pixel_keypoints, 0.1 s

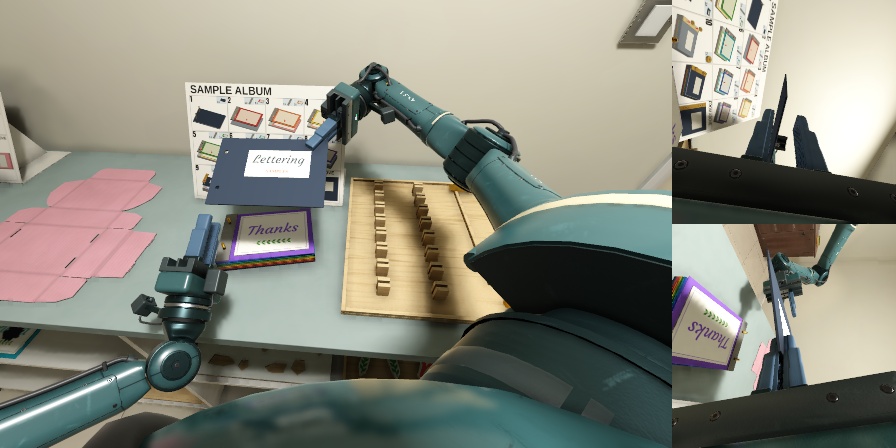R -44 -152 524, -61 73 -31, -2 -40 -91, 2. L -216 3 459, 5 -91 41, -2 -41 -91, 23. Base. Head -36 44. Camera 487, 0 -72 -69

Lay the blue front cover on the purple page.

R513326501477385495476377505 L359584529372475534380487514 B500500500
